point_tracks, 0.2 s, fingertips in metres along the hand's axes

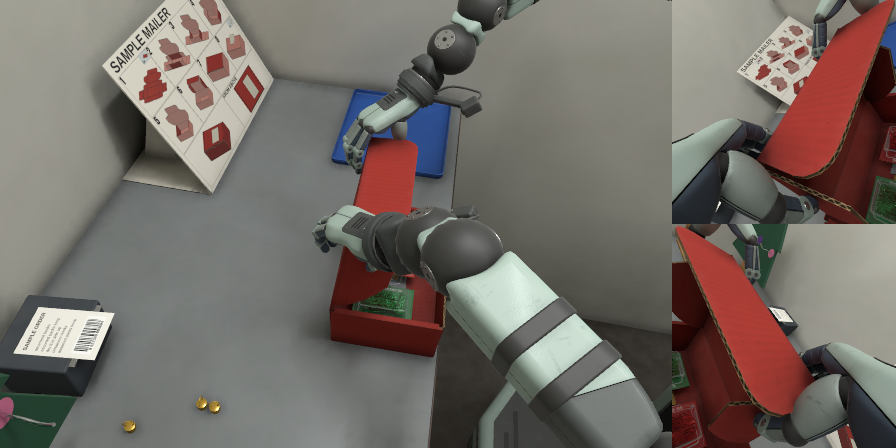R 60 -92 836, -13 82 55, -92 10 -37, 38, tips 13 17 104, 18 67 105, 4 66 104, -10 65 102. L 24 35 712, -4 48 88, 73 61 -30, 47, tips 12 -10 104, 18 -69 106, 4 -69 105, -11 -70 103. Base. Camera 1504, 2 -68 -73
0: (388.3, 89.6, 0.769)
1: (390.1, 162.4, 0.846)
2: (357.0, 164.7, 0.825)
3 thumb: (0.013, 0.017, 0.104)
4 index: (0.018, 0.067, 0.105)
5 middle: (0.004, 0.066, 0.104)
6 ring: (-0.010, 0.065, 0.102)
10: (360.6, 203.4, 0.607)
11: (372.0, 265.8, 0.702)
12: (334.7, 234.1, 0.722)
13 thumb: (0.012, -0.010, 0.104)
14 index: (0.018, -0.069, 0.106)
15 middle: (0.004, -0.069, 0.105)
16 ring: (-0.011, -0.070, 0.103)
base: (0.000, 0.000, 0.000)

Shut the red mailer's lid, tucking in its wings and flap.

0: (399.3, 94.1, 0.771)
1: (390.3, 166.2, 0.847)
2: (367.1, 166.8, 0.829)
3 thumb: (0.013, 0.018, 0.104)
4 index: (0.018, 0.060, 0.104)
5 middle: (0.004, 0.064, 0.104)
6 ring: (-0.010, 0.059, 0.102)
10: (374.7, 207.9, 0.609)
11: (377.5, 268.7, 0.706)
12: (341.1, 235.2, 0.723)
13 thumb: (0.014, -0.010, 0.105)
15 middle: (0.004, -0.069, 0.106)
16 ring: (-0.011, -0.069, 0.103)
